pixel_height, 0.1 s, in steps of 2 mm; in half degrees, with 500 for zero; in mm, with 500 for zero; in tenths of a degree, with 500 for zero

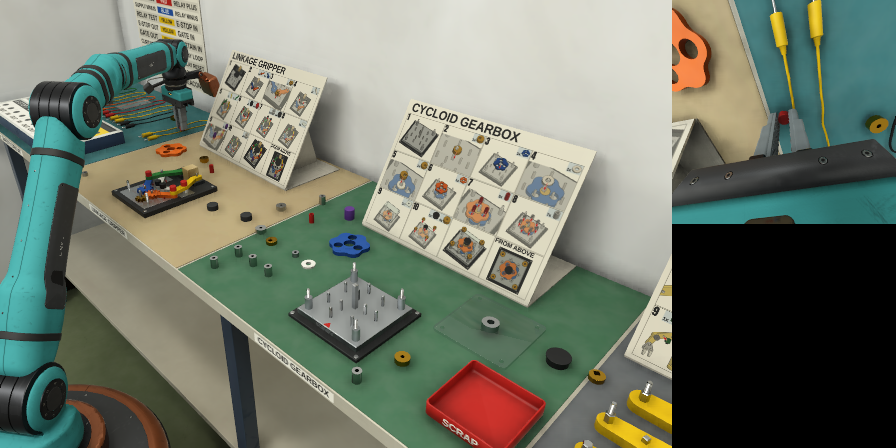R -495 620 1706, 0 100 0, -70 0 71, 15. Base. Camera 1498, 0 50 87, 100 0 0

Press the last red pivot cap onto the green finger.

R180117450500500500485
